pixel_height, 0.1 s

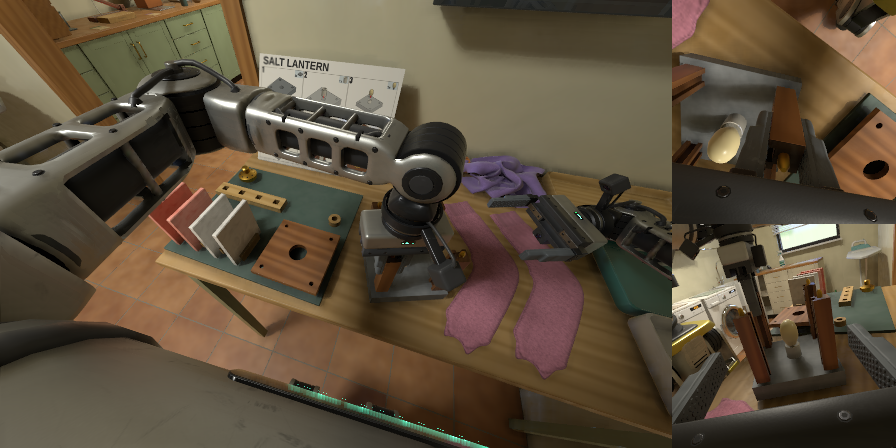R 326 330 253, -100 1 -4, -4 0 100, 110. L 90 345 179, 0 100 -1, -100 0 -5, 23. Base. Head 14 52. Camera 472, 0 79 62, 100 0 0

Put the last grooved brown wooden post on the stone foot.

R511225142 L388265125500500499477 B500500500
